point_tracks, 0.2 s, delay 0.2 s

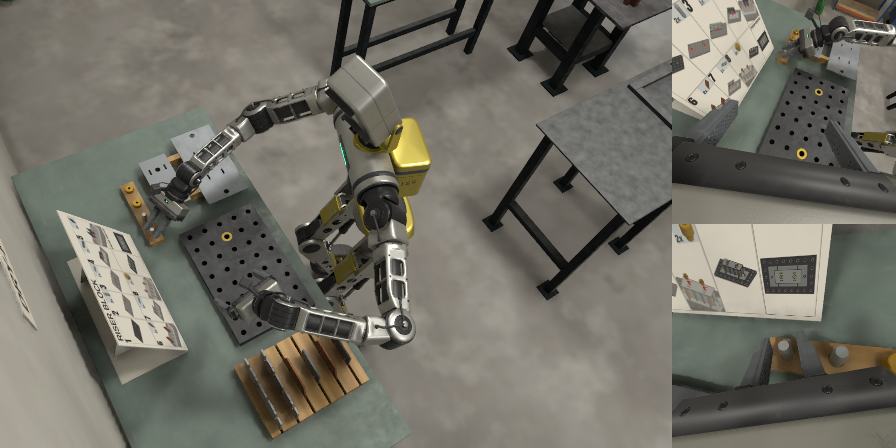R -555 19 1823, -57 81 15, -77 -59 24, 31. L -244 160 1507, -61 -20 77, 72 -55 43, 110. Base. Camera 1658, 12 -50 -86
0: (172.5, 197.1, 1.805)
1: (157.1, 234.4, 1.817)
2: (145.4, 224.3, 1.829)
10: (262.2, 301.8, 1.415)
11: (257.5, 272.1, 1.535)
12: (216.5, 303.0, 1.479)
base: (0.000, 0.000, 0.000)

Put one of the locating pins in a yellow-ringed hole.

0: (172.0, 196.1, 1.800)
1: (153.0, 230.4, 1.815)
2: (148.4, 226.5, 1.820)
